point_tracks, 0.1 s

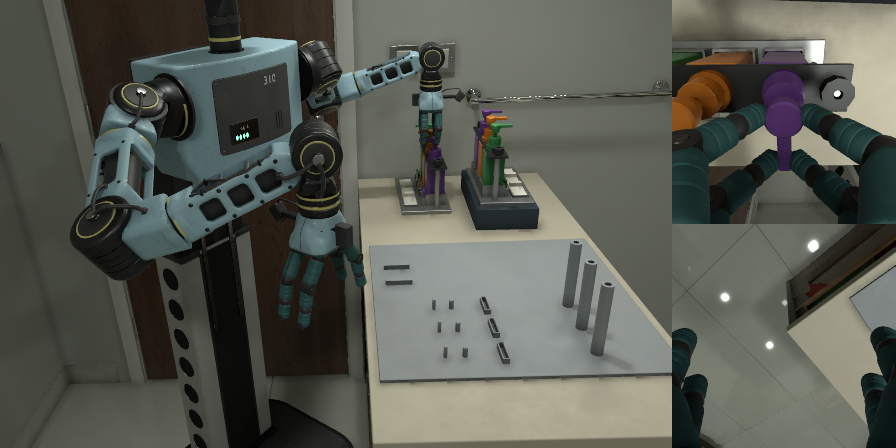R -18 102 895, 4 90 43, 63 -36 69, 112, tips 19 -66 131, 19 66 131, -19 66 131, -19 -66 131. L 259 -238 1693, 4 90 42, -3 43 -90, 19, tips 19 17 130, 19 -18 131, -19 -9 130, -19 10 130. Base. Camera 720, -4 -90 -43
0: (318.5, 218.3, 0.844)
1: (292.4, 313.5, 0.849)
2: (350.2, 274.2, 0.941)
3: (0.019, -0.066, 0.131)
4: (0.019, 0.066, 0.131)
5: (-0.019, 0.066, 0.131)
6: (-0.019, -0.066, 0.131)
10: (429.7, 93.5, 1.642)
11: (429.5, 138.8, 1.675)
12: (428.0, 134.6, 1.710)
13: (0.019, 0.017, 0.130)
14: (0.019, -0.018, 0.131)
15: (-0.019, -0.009, 0.130)
16: (-0.019, 0.010, 0.130)
base: (0.000, 0.000, 0.000)

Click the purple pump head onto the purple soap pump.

0: (318.2, 218.7, 0.844)
1: (292.3, 313.9, 0.849)
2: (350.1, 274.5, 0.941)
10: (429.6, 93.1, 1.641)
11: (429.2, 137.7, 1.681)
12: (428.3, 135.0, 1.704)
13: (0.019, 0.014, 0.129)
14: (0.019, -0.013, 0.129)
15: (-0.019, -0.005, 0.128)
16: (-0.019, 0.006, 0.128)
